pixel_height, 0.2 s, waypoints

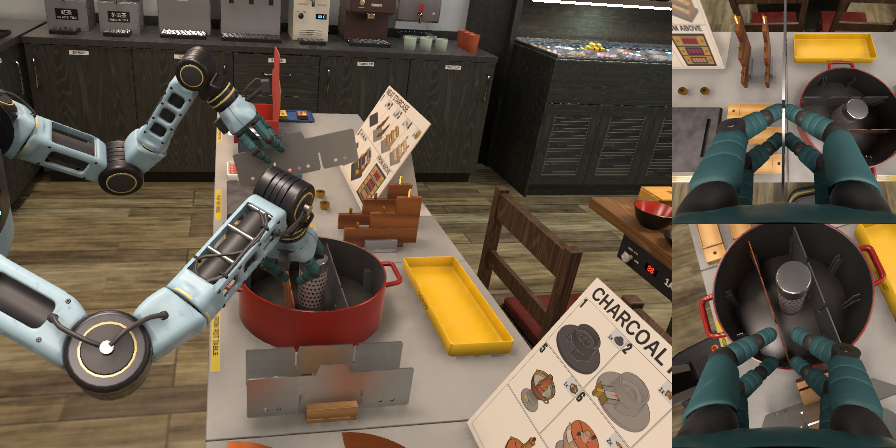R -35 512 871, 7 84 54, 99 1 -15, 13, tips 19 -15 131, 19 14 131, -19 15 131, -19 -15 131. L -104 402 1153, 66 74 11, 16 0 -99, 0, tips 19 5 129, 19 -6 130, -19 -6 130, -19 6 130. Base. Camera 668, 3 44 90, 100 -7 0

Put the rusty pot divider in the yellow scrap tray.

R292259146503467498501t500500500i500500500m500500500r500499500 L271150267500500499500t500474482i500540463m500540463r500460463 B500500500
